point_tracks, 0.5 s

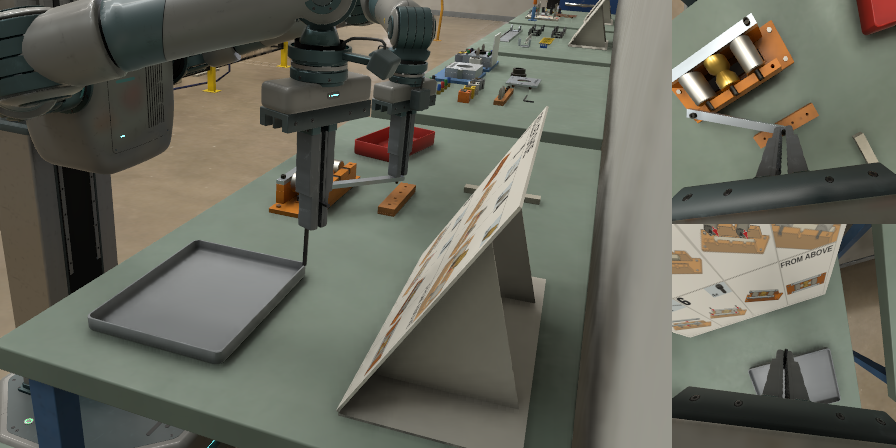R -28 -9 812, -5 92 40, -71 25 -66, 4. L 117 -104 1279, -5 92 40, 70 -25 67, 9. Base. Camera 467, 5 -92 -39
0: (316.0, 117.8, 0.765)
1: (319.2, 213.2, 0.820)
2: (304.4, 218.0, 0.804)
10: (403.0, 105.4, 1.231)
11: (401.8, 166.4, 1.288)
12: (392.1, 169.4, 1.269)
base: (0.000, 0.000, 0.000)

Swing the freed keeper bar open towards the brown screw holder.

0: (316.1, 117.8, 0.765)
1: (318.0, 213.5, 0.819)
2: (305.8, 217.5, 0.805)
10: (410.5, 110.1, 1.207)
11: (409.3, 173.5, 1.257)
12: (399.2, 173.9, 1.252)
